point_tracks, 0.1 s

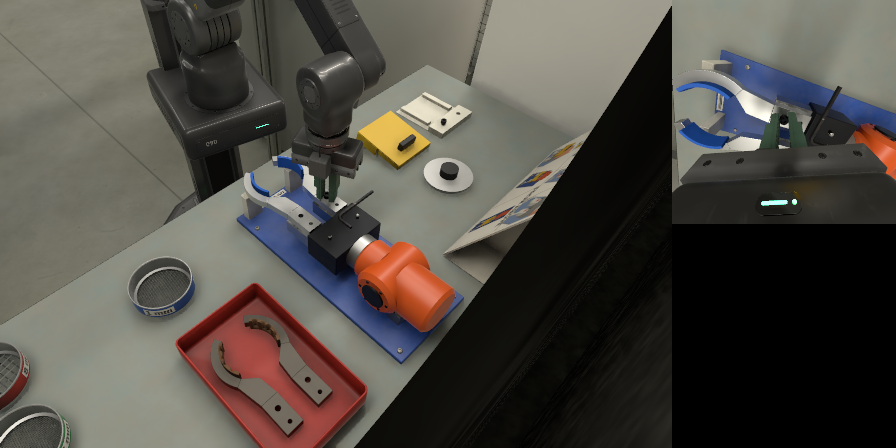R -16 -57 873, -2 65 76, 94 28 -21, 12. Base. Camera 723, 2 -65 -76
0: (326.4, 139.7, 0.782)
1: (317.6, 189.2, 0.876)
2: (334.3, 194.0, 0.870)
base: (0.000, 0.000, 0.000)

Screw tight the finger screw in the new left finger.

0: (326.7, 139.5, 0.783)
1: (320.8, 187.5, 0.880)
2: (331.7, 195.9, 0.867)
